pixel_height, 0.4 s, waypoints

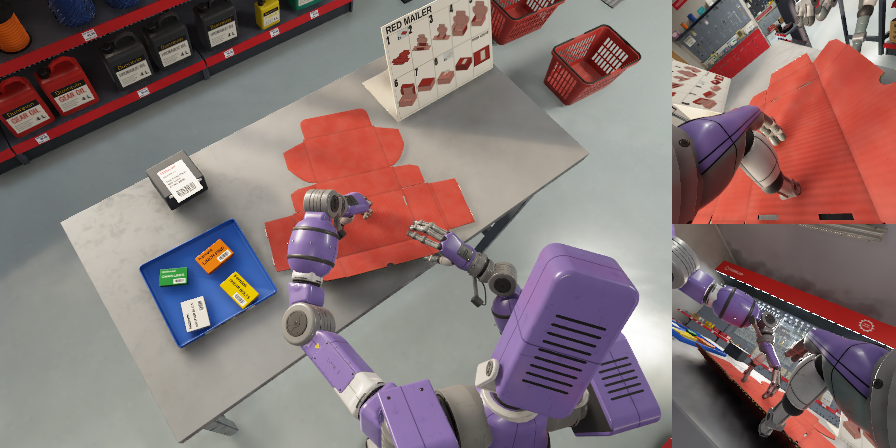R 287 1150 498, -71 58 41, -50 -82 29, 96, tips 16 -11 123, 21 106 124, 4 106 125, -13 107 122. L 119 1217 594, 0 100 0, -82 0 -57, 67, tips 13 -6 124, 20 -88 125, 4 -88 125, -12 -90 122. Base. Camera 1235, 5 90 43, 100 -6 0

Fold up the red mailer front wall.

R418242093500500500491t498506501r500500500 L352222011500499500501t502501500i501500500m500500500r500500500 B500500500
